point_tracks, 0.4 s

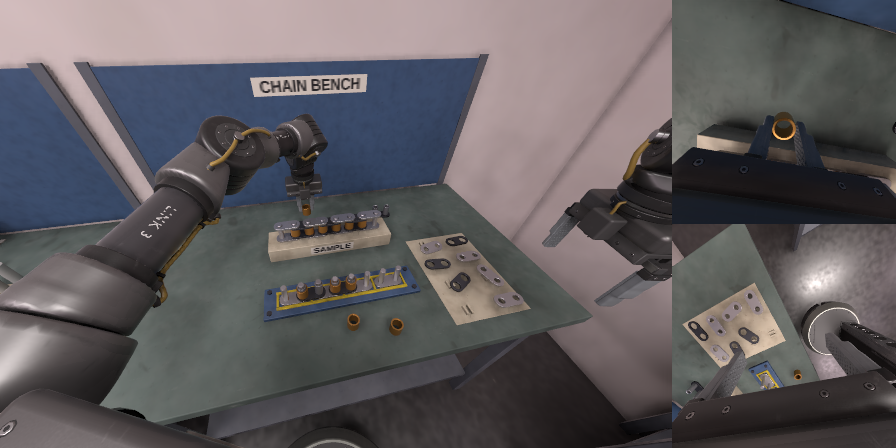R 406 72 377, 0 75 66, -3 66 -75, 110. L -104 -60 782, -2 66 75, 98 -12 14, 29. Base. Camera 563, 0 -75 -66
0: (640.1, 209.2, 0.298)
1: (549.4, 238.4, 0.426)
2: (610.8, 301.3, 0.328)
10: (302.2, 178.0, 0.691)
11: (312.2, 205.0, 0.785)
12: (298.1, 206.6, 0.778)
base: (0.000, 0.000, 0.000)

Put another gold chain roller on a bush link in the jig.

0: (640.2, 209.2, 0.298)
1: (549.5, 238.4, 0.426)
2: (610.9, 301.3, 0.328)
10: (301.0, 165.0, 0.628)
11: (307.2, 196.5, 0.720)
12: (300.9, 197.3, 0.717)
